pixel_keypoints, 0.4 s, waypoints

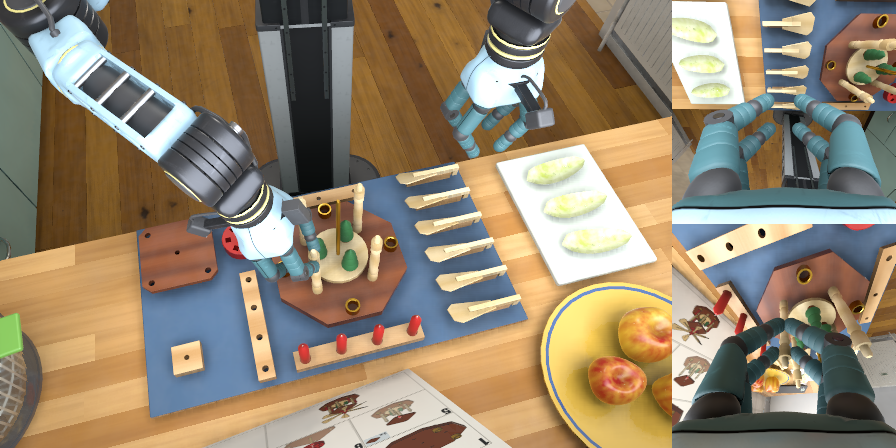R -48 44 673, 34 48 81, 2 -87 50, 0, tips 19 -6 130, 19 7 130, -19 14 131, -19 -12 131. L 184 -113 657, 0 51 86, -97 22 -13, 20, tips 19 18 131, 19 -18 131, -19 -17 131, -19 18 131. Base. Camera 738, 0 -51 -86

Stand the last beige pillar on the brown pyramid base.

R420481500461574490464526510t500484501i500514501m500507500r500490500 L671255500627370499659360500t500500500i500500500m500500500r500500500
